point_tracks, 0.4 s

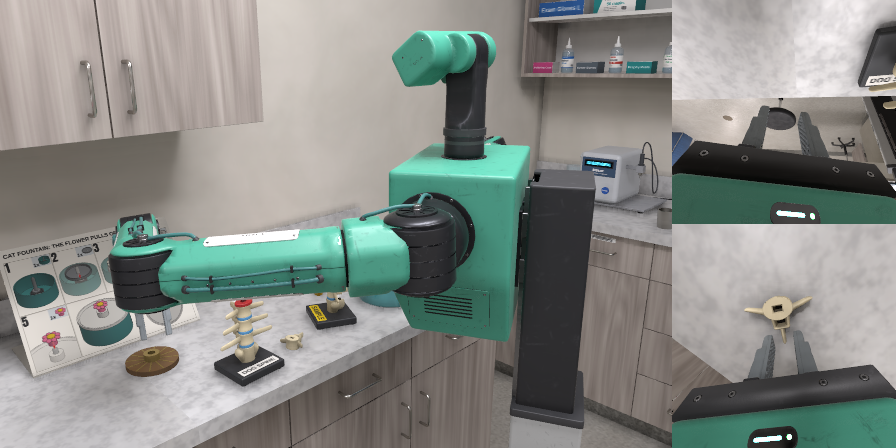R 238 87 1972, 5 99 14, -99 6 -10, 25. L -363 217 1155, 22 96 -15, 90 -14 41, 38. Base. Camera 679, -3 -96 -28
0: (403.2, 213.6, 1.954)
1: (410.5, 247.7, 1.974)
2: (397.8, 248.6, 1.969)
10: (144.8, 272.6, 1.173)
11: (169.5, 327.6, 1.167)
12: (140.1, 333.9, 1.144)
base: (0.000, 0.000, 0.000)

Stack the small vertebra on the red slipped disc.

0: (403.1, 216.8, 1.957)
1: (409.7, 250.9, 1.976)
2: (398.5, 251.6, 1.972)
10: (144.8, 272.6, 1.173)
11: (169.6, 327.6, 1.167)
12: (140.2, 333.8, 1.144)
